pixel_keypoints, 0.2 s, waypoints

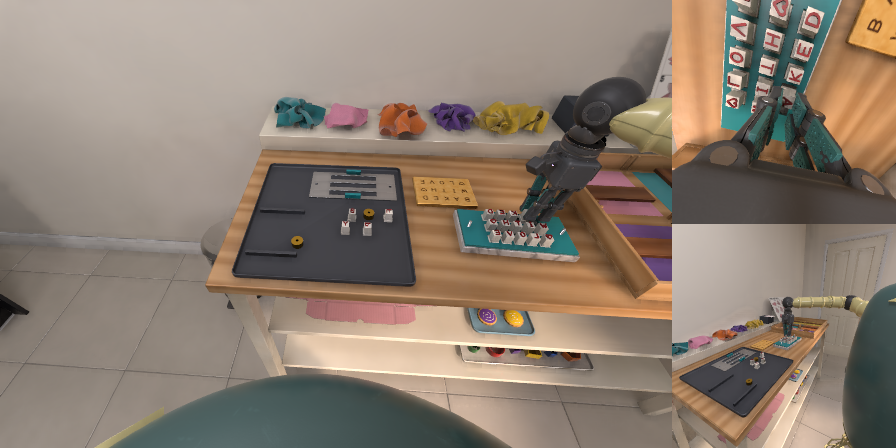R 438 -33 647, 0 68 73, 12 -72 68, 15. Camera 1353, 0 -68 -73

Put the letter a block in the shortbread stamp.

R728410503700485506695471499
